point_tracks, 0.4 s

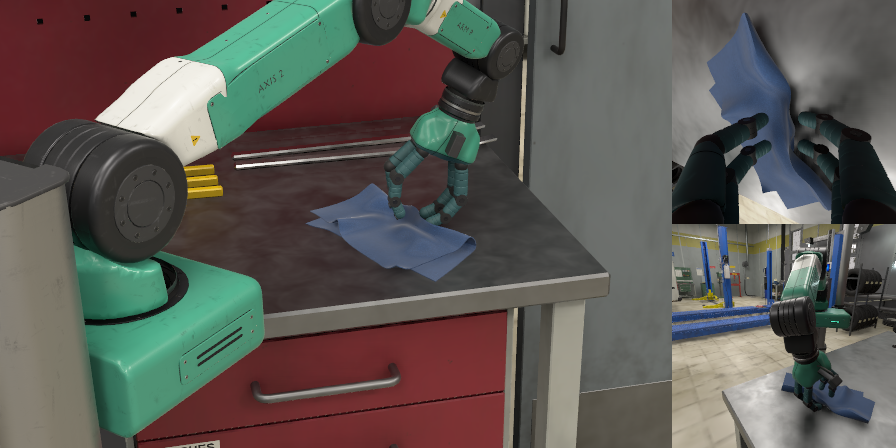R 110 -20 1580, -37 87 32, 92 29 27, 32, tips 18 -24 146, 18 24 146, -18 24 146, -18 -23 146. Camera 1533, -3 -91 -41
0: (447.2, 132.4, 1.541)
1: (396.0, 203.2, 1.572)
2: (429.3, 214.2, 1.587)
3: (0.018, -0.024, 0.146)
4: (0.018, 0.024, 0.146)
5: (-0.018, 0.024, 0.146)
6: (-0.018, -0.023, 0.146)

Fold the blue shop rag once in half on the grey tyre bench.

0: (444.1, 93.7, 1.515)
1: (396.7, 170.7, 1.552)
2: (445.8, 179.4, 1.567)
3: (0.018, -0.034, 0.146)
4: (0.018, 0.034, 0.146)
5: (-0.018, 0.035, 0.146)
6: (-0.018, -0.034, 0.146)
